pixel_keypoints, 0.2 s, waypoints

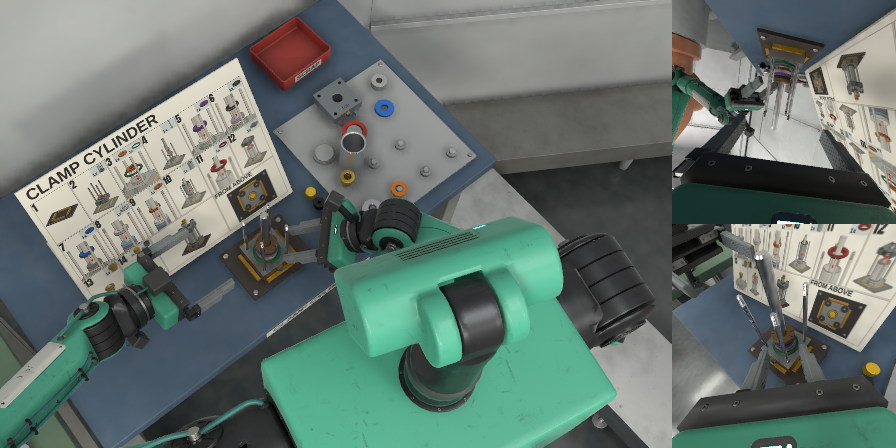R -76 36 1491, -83 16 53, 10 -90 42, 43. L -217 61 1397, 71 -50 49, -67 -68 29, 110. Base. Camera 1436, 4 -42 -91

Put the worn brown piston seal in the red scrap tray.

R501512501 L308611499344513500393593500 B500501500
